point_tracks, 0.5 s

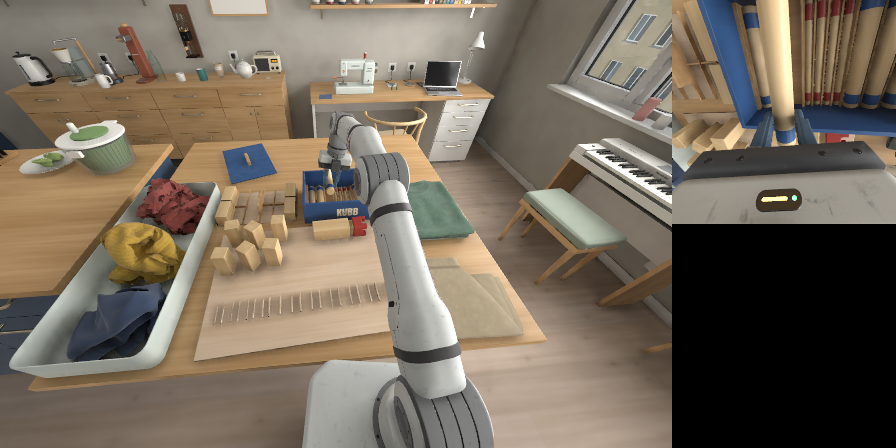R -23 -152 910, -19 75 64, 98 8 21, 29. Base. Head 3 46. Camera 1542, 0 -70 -72
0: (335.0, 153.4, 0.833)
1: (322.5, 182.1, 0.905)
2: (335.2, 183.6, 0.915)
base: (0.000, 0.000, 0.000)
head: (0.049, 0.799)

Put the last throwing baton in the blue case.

0: (335.0, 167.8, 0.874)
1: (326.6, 194.5, 0.949)
2: (331.6, 195.0, 0.953)
head: (0.048, 0.799)
